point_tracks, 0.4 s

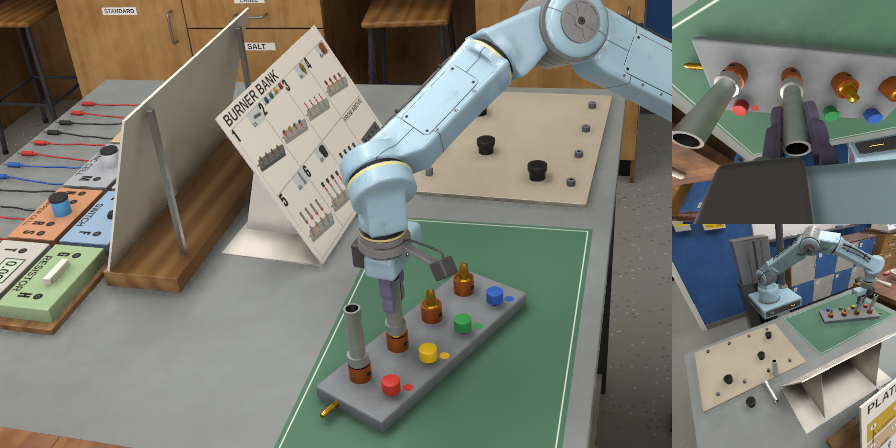R 74 106 1259, 11 85 52, 43 -51 75, 20. Base. Camera 860, -11 -85 -52
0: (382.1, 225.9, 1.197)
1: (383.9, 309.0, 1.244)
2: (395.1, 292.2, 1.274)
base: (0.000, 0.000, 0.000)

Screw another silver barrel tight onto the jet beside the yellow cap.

0: (380.5, 224.9, 1.198)
1: (380.7, 305.0, 1.251)
2: (395.3, 294.1, 1.268)
